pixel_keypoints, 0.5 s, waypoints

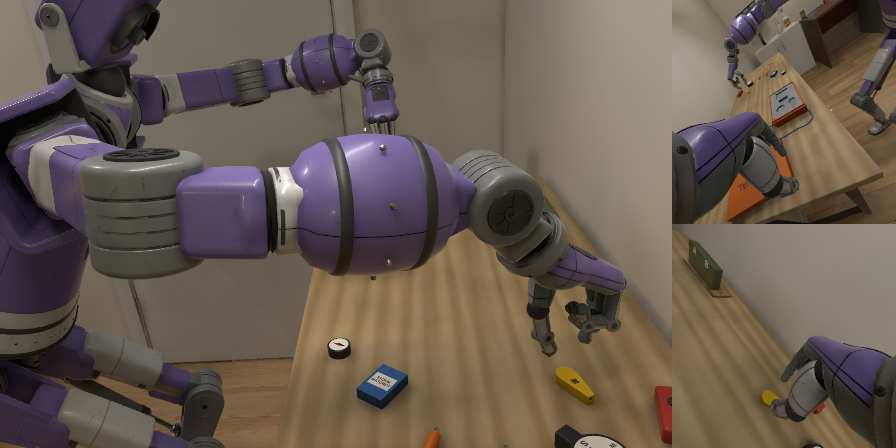R 251 124 610, 11 91 41, 95 -22 23, 17, tips 15 24 124, 16 69 124, 6 44 73, -10 40 65. L 91 -149 1185, 11 91 41, -5 -40 91, 22, tips 16 -21 125, 15 -72 126, 7 -43 74, -10 -40 66. Base. Camera 451, -11 -91 -41

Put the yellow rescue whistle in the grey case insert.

R737527505714682504747666505t499497501i499504501m500500501r501500501 L537308500541388502543398498t500500500i500501500m500500500r500500500
